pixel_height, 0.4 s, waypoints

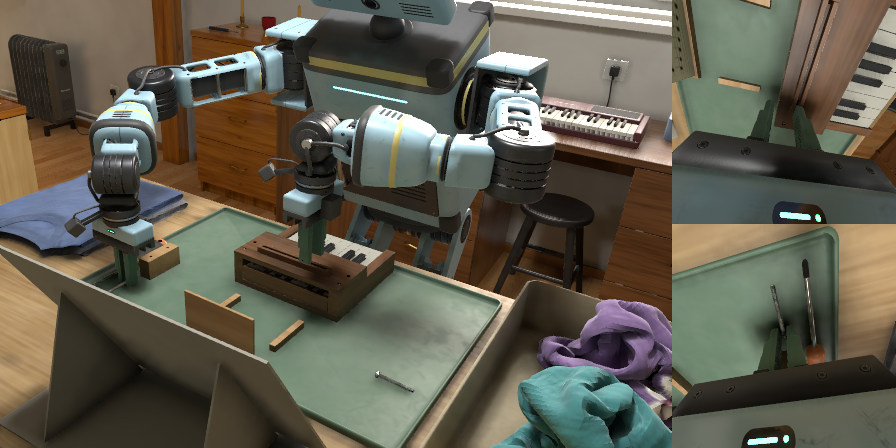R -356 630 1005, 0 100 1, -85 0 53, 9. L -14 524 943, 0 100 0, 53 0 85, 28. Base. Camera 649, 2 44 90, 100 -5 0

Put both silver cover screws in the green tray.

R127276020500500500491 L294236127500500500503 B500500500
